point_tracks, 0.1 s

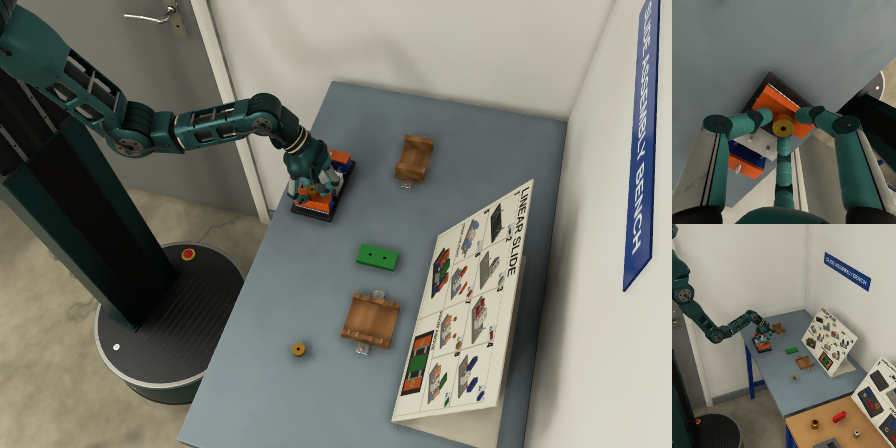R -54 -76 1309, 7 55 84, -98 -12 16, 33, tips 0 -25 152, 21 12 152, -21 12 152. Base. Camera 1128, -6 -54 -84
0: (305.1, 154.5, 1.209)
1: (322.5, 190.3, 1.305)
2: (299.4, 187.7, 1.313)
3: (0.000, -0.025, 0.152)
4: (0.021, 0.012, 0.152)
5: (-0.021, 0.012, 0.152)
base: (0.000, 0.000, 0.000)

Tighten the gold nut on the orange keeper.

0: (304.8, 154.8, 1.209)
1: (322.5, 190.3, 1.306)
2: (299.4, 187.7, 1.314)
5: (-0.022, 0.012, 0.152)
